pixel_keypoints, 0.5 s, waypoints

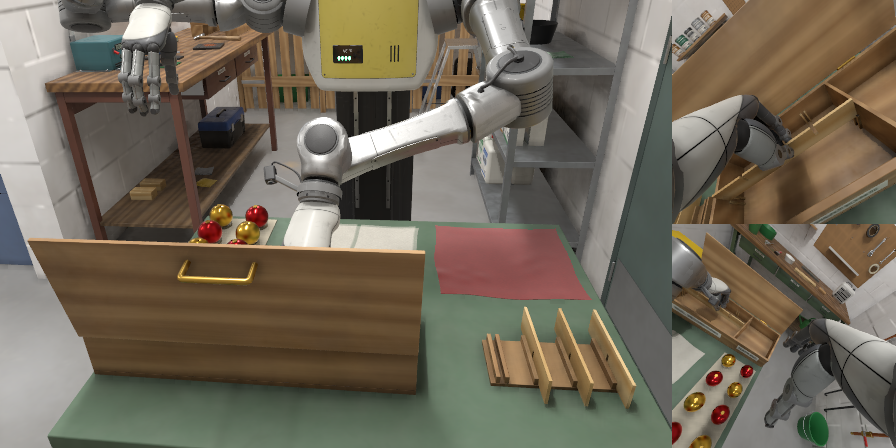R -293 -218 895, 3 88 47, -11 47 -88, 104, tips 9 -10 133, 25 112 135, 7 113 135, -11 113 131. L -52 116 765, 0 92 39, 18 -38 91, 0, tips 17 -43 133, 25 -57 135, 7 -57 135, -11 -46 60. Base. Camera 539, -3 -88 -47

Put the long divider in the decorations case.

R315197500 L463514507t495464481i495522489m498518489r500501501 B500500500
